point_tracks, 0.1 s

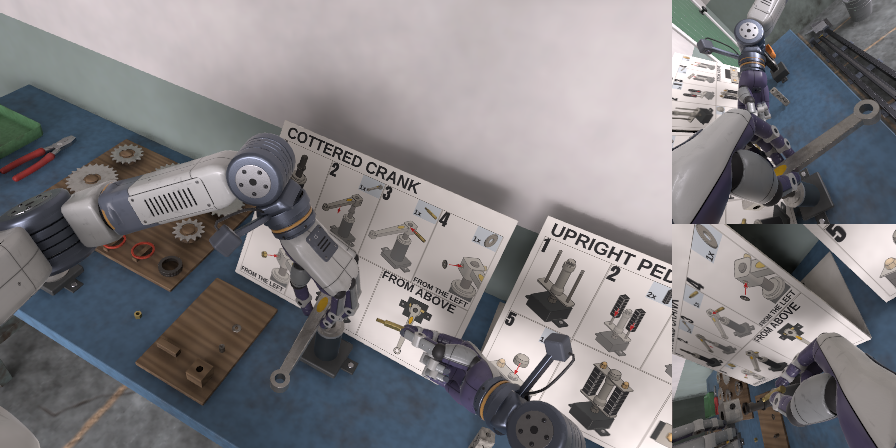R 109 158 754, -88 -40 27, 30 1 96, 0, tips 15 37 124, 16 57 125, 7 45 62, -10 43 56, -22 42 50. L -24 122 723, -11 71 70, -88 -39 27, 14, tips 16 -32 125, 22 -61 126, 4 -61 125, -12 -60 122, -28 -57 109. Base. Camera 775, 10 -71 -70
0: (489.6, 371.3, 0.721)
1: (409.0, 333.4, 0.744)
2: (411.2, 330.7, 0.763)
3: (0.015, 0.037, 0.124)
4: (0.016, 0.057, 0.125)
5: (0.007, 0.045, 0.062)
6: (-0.010, 0.043, 0.056)
7: (-0.022, 0.042, 0.050)
10: (325.4, 253.2, 0.639)
11: (306.8, 305.9, 0.727)
12: (328.1, 316.6, 0.718)
13: (0.016, -0.032, 0.125)
14: (0.022, -0.061, 0.126)
15: (0.004, -0.061, 0.125)
16: (-0.012, -0.060, 0.122)
17: (-0.028, -0.057, 0.109)
base: (0.000, 0.000, 0.000)

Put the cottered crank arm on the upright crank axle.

0: (489.8, 371.4, 0.720)
1: (409.1, 333.4, 0.744)
2: (411.3, 330.7, 0.763)
3: (0.017, 0.048, 0.120)
4: (0.018, 0.046, 0.121)
6: (-0.011, 0.043, 0.056)
10: (323.8, 255.6, 0.641)
11: (310.0, 310.1, 0.728)
12: (322.5, 316.4, 0.722)
13: (0.015, -0.052, 0.117)
14: (0.020, -0.048, 0.122)
15: (0.004, -0.056, 0.123)
16: (-0.012, -0.056, 0.120)
